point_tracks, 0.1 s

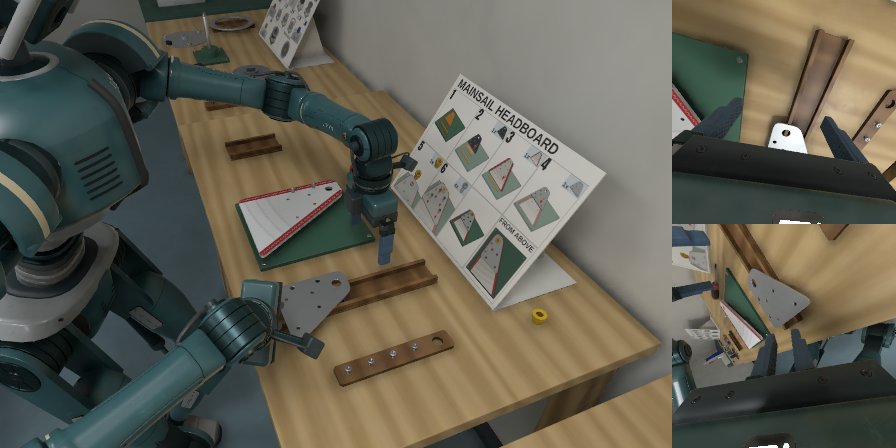R -95 143 783, 11 9 99, -10 99 -8, 21. L 62 25 936, 0 77 64, 40 59 -70, 110. Base. Camera 1541, 0 -77 -63
0: (253.0, 322.1, 0.664)
1: (275.6, 301.1, 0.784)
2: (272.7, 327.6, 0.781)
10: (370.9, 184.1, 0.859)
11: (384.4, 258.7, 0.890)
12: (353.4, 216.4, 0.982)
base: (0.000, 0.000, 0.000)

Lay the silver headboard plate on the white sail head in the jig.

0: (258.5, 337.5, 0.657)
1: (281.5, 315.2, 0.777)
2: (278.3, 339.9, 0.773)
10: (361.9, 188.5, 0.849)
11: (377.3, 263.3, 0.881)
12: (344.1, 220.9, 0.971)
base: (0.000, 0.000, -0.001)
